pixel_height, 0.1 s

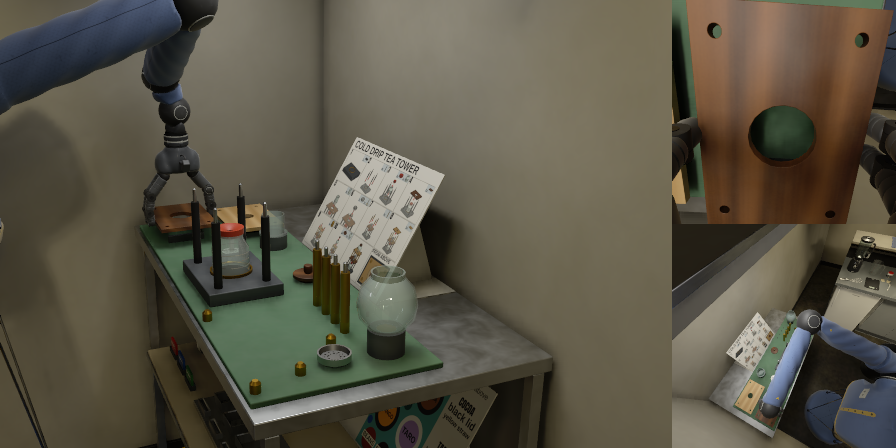R -394 575 1868, 0 100 0, -92 0 -40, 134, tips 0 -80 177, 15 76 178, -15 77 179. Base. Camera 643, 0 31 95, 100 -1 0

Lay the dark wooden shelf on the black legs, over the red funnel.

R178203094500500500485t500522503i500482502m500483502
